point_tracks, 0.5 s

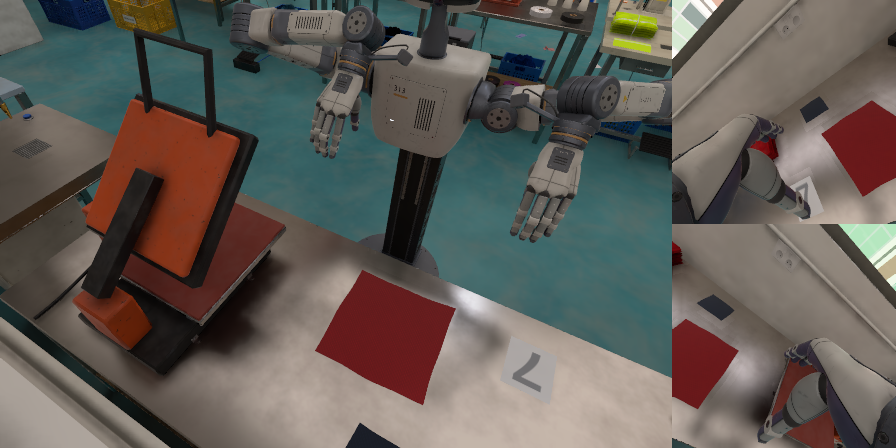R 16 -190 831, -2 68 73, -49 63 -60, 96, tips 15 -12 123, 21 106 124, 4 106 125, -13 107 122, -28 104 102. L 363 -23 721, -4 69 73, 47 -63 62, 96, tips 15 12 123, 21 -106 124, 4 -106 125, -13 -107 122, -28 -104 102. Base. Camera 1712, 2 -68 -73
0: (343.9, 87.0, 0.744)
1: (354.0, 125.7, 0.866)
2: (329.1, 151.5, 0.797)
3: (0.015, -0.012, 0.123)
4: (0.021, 0.106, 0.124)
5: (0.004, 0.106, 0.125)
6: (-0.013, 0.107, 0.122)
7: (-0.028, 0.104, 0.102)
10: (550.8, 160.8, 0.634)
11: (526.9, 193.5, 0.757)
12: (517.6, 230.2, 0.685)
13: (0.015, 0.012, 0.123)
14: (0.021, -0.106, 0.124)
15: (0.004, -0.106, 0.125)
16: (-0.013, -0.107, 0.122)
17: (-0.028, -0.104, 0.102)
base: (0.000, 0.000, 0.000)

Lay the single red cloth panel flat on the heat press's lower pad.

0: (344.2, 87.0, 0.744)
1: (354.3, 125.7, 0.866)
2: (329.3, 151.4, 0.796)
10: (603.3, 213.5, 0.615)
11: (555.6, 237.8, 0.740)
12: (563.7, 282.0, 0.658)
